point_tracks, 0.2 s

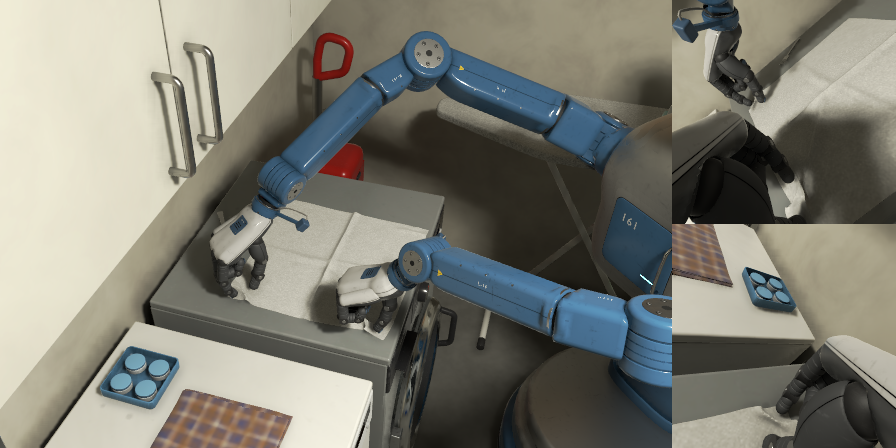R -214 143 1661, 1 77 64, -89 30 -35, 14, tips 21 41 177, 23 91 178, 8 62 106, -14 57 93, -31 56 85. L 63 209 1574, -1 77 64, 92 26 -30, 23, tips 21 -35 177, 30 -98 179, 2 -61 105, -14 -57 94, -30 -56 84. Camera 2044, 0 -77 -64
0: (236.7, 246.2, 1.585)
1: (248.8, 282.8, 1.667)
2: (234.9, 287.8, 1.655)
3: (0.021, 0.041, 0.177)
4: (0.023, 0.091, 0.178)
5: (0.008, 0.062, 0.106)
6: (-0.014, 0.057, 0.093)
7: (-0.031, 0.056, 0.085)
10: (365.9, 279.6, 1.497)
11: (373.1, 322.1, 1.567)
12: (354.8, 316.1, 1.580)
13: (0.021, -0.035, 0.177)
14: (0.030, -0.098, 0.179)
15: (0.002, -0.061, 0.105)
16: (-0.014, -0.057, 0.094)
17: (-0.030, -0.056, 0.084)

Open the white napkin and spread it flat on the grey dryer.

0: (236.9, 245.9, 1.584)
1: (249.0, 282.5, 1.667)
2: (235.0, 287.5, 1.655)
3: (0.022, 0.041, 0.176)
4: (0.023, 0.092, 0.178)
5: (0.007, 0.062, 0.106)
6: (-0.014, 0.057, 0.094)
7: (-0.030, 0.056, 0.085)
10: (366.0, 279.9, 1.497)
11: (373.1, 322.4, 1.567)
12: (354.9, 316.4, 1.580)
14: (0.028, -0.097, 0.179)
15: (0.003, -0.062, 0.106)
